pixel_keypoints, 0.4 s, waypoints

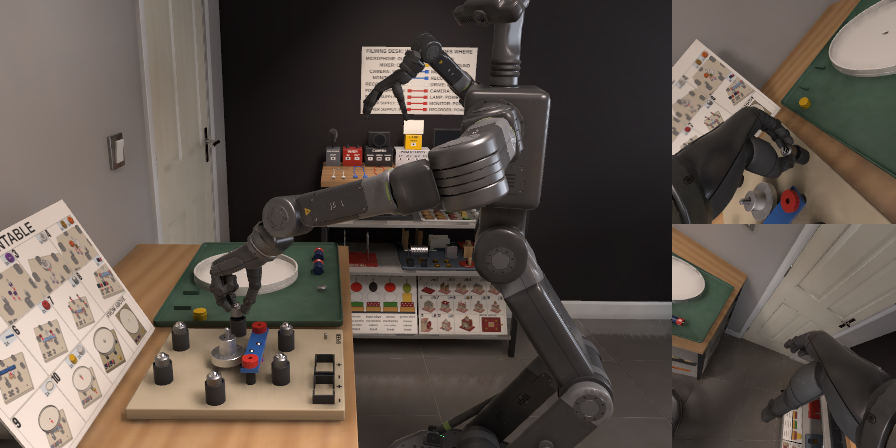R 148 -318 1690, -1 96 28, -97 -8 23, 96, tips 15 -12 123, 21 106 124, 4 106 125, -13 107 122, -28 104 102. L -182 149 1056, -8 95 31, 93 18 -33, 14, tips 15 -31 124, 24 -58 126, 7 -60 125, -10 -43 55, -22 -42 51. Base. Camera 524, 1 -96 -28

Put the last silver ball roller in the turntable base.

R550275500 L402529503406621505396618500t502484496i498509497m500507497r500500500l501501500
